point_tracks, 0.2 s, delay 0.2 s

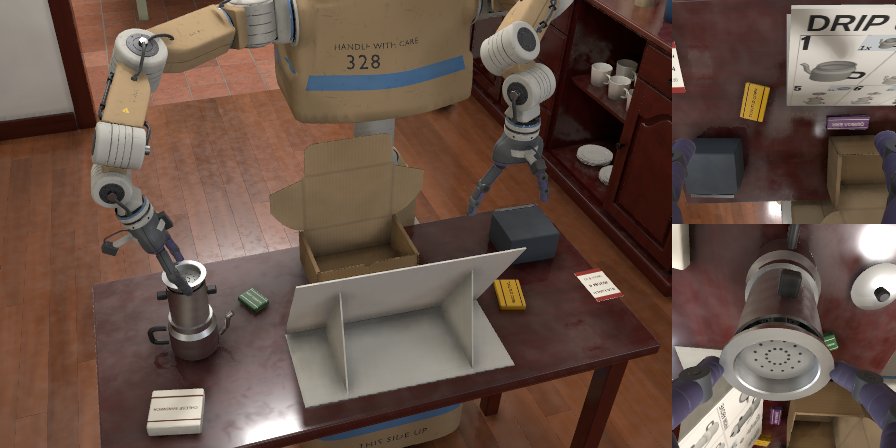R -288 88 1366, 36 67 65, -31 -57 76, 76, tips 0 -52 146, 0 41 146. L 322 -41 1361, 0 79 61, -96 17 -22, 126, tips 0 75 146, 0 -74 147. Base. Camera 1091, 0 -80 -61
0: (146.9, 227.4, 1.288)
1: (184.8, 286.4, 1.330)
2: (176.9, 254.5, 1.403)
3: (0.000, -0.052, 0.146)
4: (0.000, 0.041, 0.146)
10: (517.5, 145.4, 1.288)
11: (471.9, 207.4, 1.345)
12: (543.0, 194.3, 1.378)
13: (0.000, 0.075, 0.146)
14: (0.000, -0.074, 0.147)
base: (0.000, 0.000, 0.000)

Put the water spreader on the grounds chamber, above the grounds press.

0: (147.9, 231.5, 1.295)
1: (184.9, 287.6, 1.342)
2: (178.2, 260.5, 1.404)
3: (0.000, -0.045, 0.146)
4: (0.000, 0.031, 0.145)
